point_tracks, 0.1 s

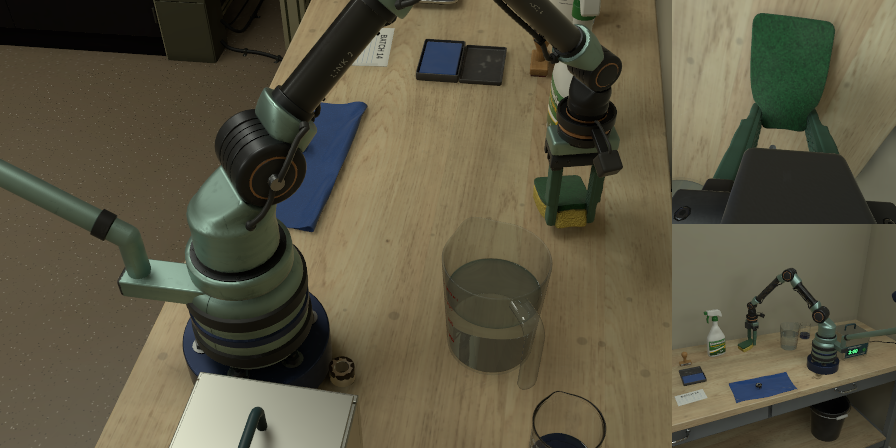R 313 -13 1138, 7 72 69, 100 -7 -3, 39. Camera 825, -7 -73 -69
0: (580.5, 142.1, 1.055)
1: (546.7, 214.6, 1.138)
2: (591.4, 211.4, 1.137)

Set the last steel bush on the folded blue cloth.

0: (579.9, 152.6, 1.061)
1: (547.3, 223.9, 1.144)
2: (589.8, 220.8, 1.142)
